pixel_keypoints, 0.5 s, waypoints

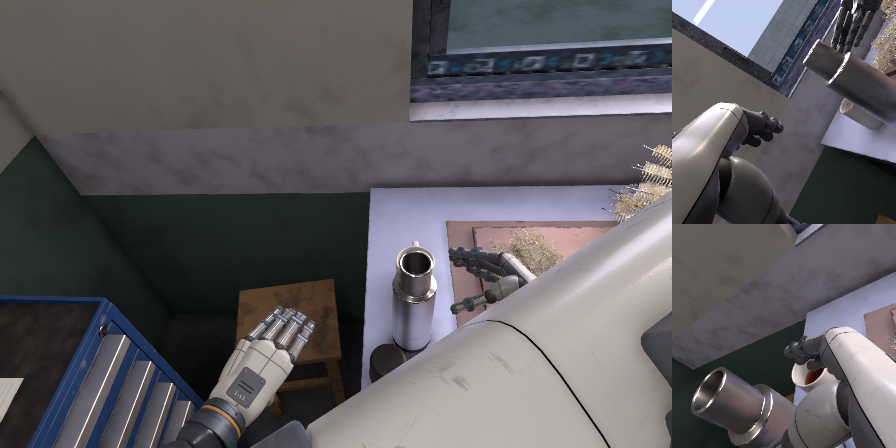R 202 92 721, -92 14 36, 17 -68 71, 96, tips 15 -12 123, 21 106 124, 4 106 125, -12 106 121, -28 104 102. L -77 200 651, 14 2 99, -54 84 6, 96, tips 15 12 123, 21 -106 124, 4 -106 125, -13 -107 122, -28 -104 102. Camera 830, -10 -66 -74

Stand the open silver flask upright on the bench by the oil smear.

R703561478624612480622535478t500500500i500500499m500500500r500500500l500500500 L425738500t500500500i500500500m501499499r500500500l500500500
